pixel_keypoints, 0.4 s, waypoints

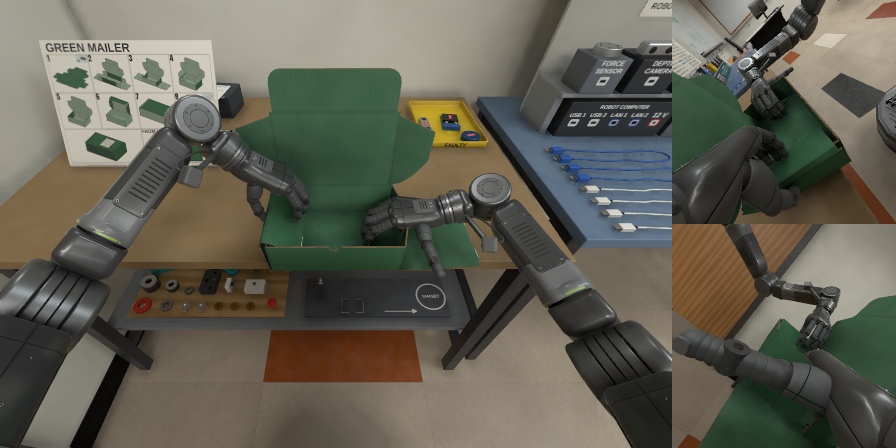R 94 41 624, -51 58 63, -86 -33 -39, 63, tips 122 2 32, 21 80 125, 4 80 125, -13 81 122, -28 83 109. L -113 -16 591, 1 67 74, -100 1 0, 46, tips 16 -19 124, 21 -79 125, 4 -81 125, -13 -81 122, -27 -82 109. Base. Head 0 37. Camera 1262, 0 -69 -72

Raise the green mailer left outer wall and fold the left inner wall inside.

R581482521558545516524525513t500499500i500499500m499501499r500501500l500500500 L441428545431496540468495541t499509500i500497501m500501501r500500500l500499500 B500500500
